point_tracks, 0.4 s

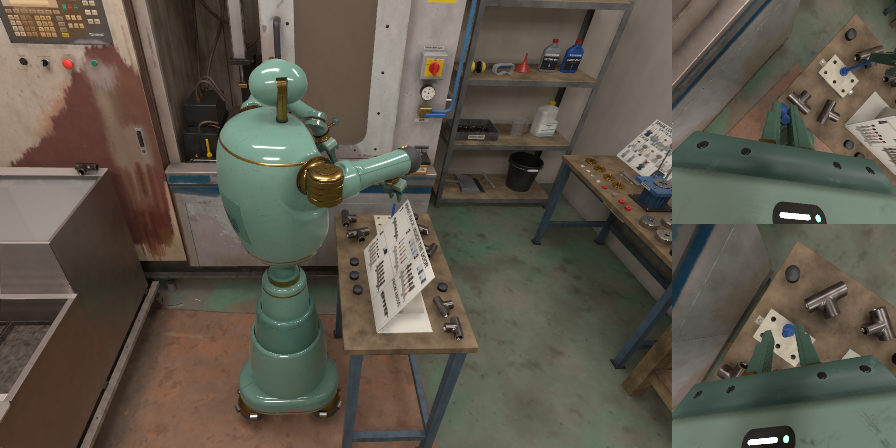R 255 -116 1753, 24 54 81, 76 42 -50, 30. L -11 -279 1747, 32 59 74, 55 52 -66, 10. Base. Camera 1991, 3 -80 -61
0: (390.8, 178.5, 1.656)
1: (389.7, 193.8, 1.765)
2: (399.3, 198.2, 1.741)
10: (322.7, 136.7, 1.658)
11: (334.4, 159.2, 1.737)
12: (330.5, 156.2, 1.757)
base: (0.000, 0.000, 0.000)

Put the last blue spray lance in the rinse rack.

0: (391.0, 179.1, 1.658)
1: (389.9, 194.3, 1.768)
2: (399.6, 198.7, 1.743)
10: (322.7, 136.7, 1.658)
11: (333.7, 158.7, 1.740)
12: (331.2, 156.7, 1.753)
